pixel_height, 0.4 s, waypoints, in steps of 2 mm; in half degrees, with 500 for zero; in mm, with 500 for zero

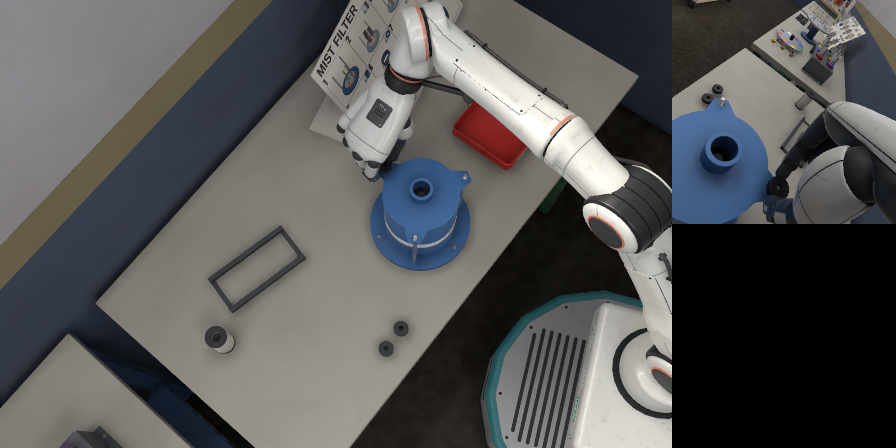R -25 1255 533, -1 100 1, -66 0 -75, 12, tips 22 43 176, 22 88 178, 10 64 89, -14 61 80, -32 59 72. Camera 2308, -9 95 31, 100 9 0

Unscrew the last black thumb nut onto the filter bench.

R383163526499492500488t500506498i501492498m500500500r500500500l501500500
